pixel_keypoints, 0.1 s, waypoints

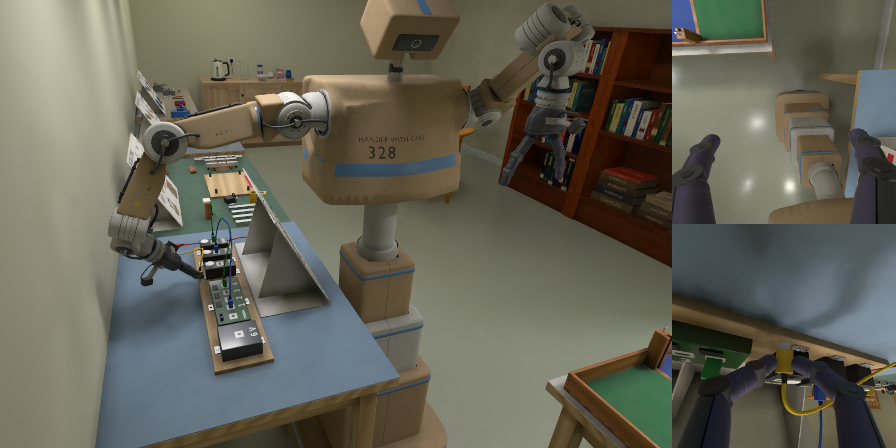R -388 137 1213, 44 45 78, -74 -32 59, 13, tips 0 -15 146, 0 15 146. L 422 -102 932, -4 90 43, -93 12 -34, 126, tips 0 75 146, 0 -74 147. Base. Camera 705, 4 -90 -43

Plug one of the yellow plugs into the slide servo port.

R332545505365573507361568501t500504498i500495498 L708344500668432500720423500 B500500501
